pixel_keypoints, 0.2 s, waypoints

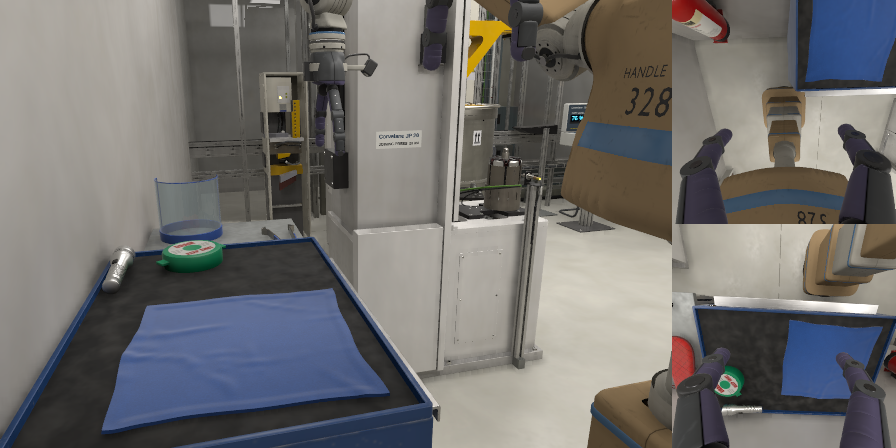R -12 -141 824, 1 96 27, 25 25 -93, 125, tips 0 -72 146, 0 70 147. L 110 -144 390, 2 96 27, -25 -26 93, 125, tips 0 72 146, 0 -69 146. Camera 355, -1 -96 -27

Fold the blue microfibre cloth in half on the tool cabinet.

R491270501483373497502384505t500506500i500496499 L641080501595247493682225512t500494500i500505500
